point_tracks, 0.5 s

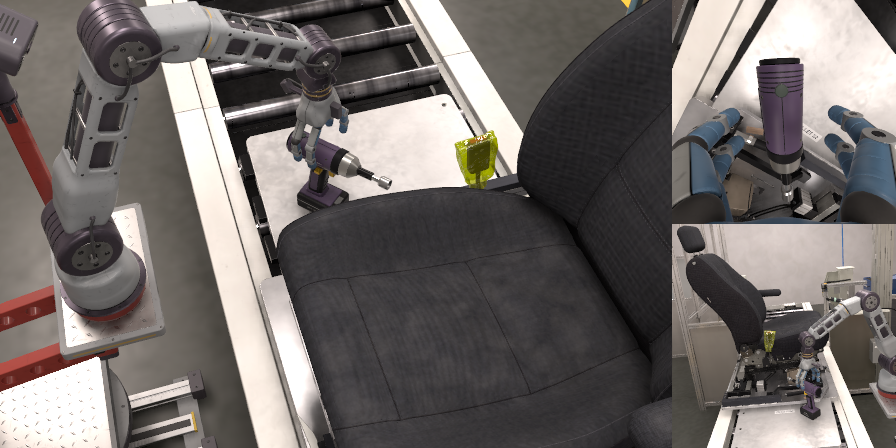R -33 -176 1607, 2 58 82, 55 -69 47, 99, tips 18 -57 147, 18 58 147, -18 58 147, -18 -58 147. Base. Camera 1390, 0 -60 -80
0: (317.3, 100.8, 1.509)
1: (303.8, 158.7, 1.579)
2: (335.2, 123.2, 1.635)
3: (0.018, -0.057, 0.147)
4: (0.018, 0.058, 0.147)
5: (-0.018, 0.058, 0.147)
6: (-0.018, -0.058, 0.147)
base: (0.000, 0.000, 0.000)

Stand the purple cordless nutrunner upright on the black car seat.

0: (313.9, 117.4, 1.526)
1: (308.1, 166.6, 1.613)
2: (331.4, 136.6, 1.647)
3: (0.018, -0.044, 0.147)
4: (0.018, 0.040, 0.147)
5: (-0.018, 0.040, 0.147)
6: (-0.018, -0.041, 0.147)
